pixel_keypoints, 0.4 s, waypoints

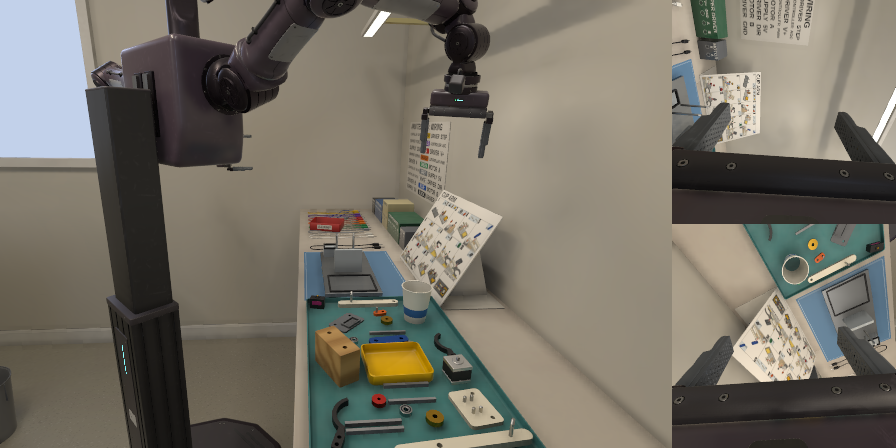R 252 -162 806, 0 89 46, -95 -14 27, 110. L -335 -275 1423, 100 0 5, 2 -97 -26, 110. Base. Camera 1349, 2 -97 -26

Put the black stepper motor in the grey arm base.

R621374502635457537578451478 L381391500412366500413417500 B500500500
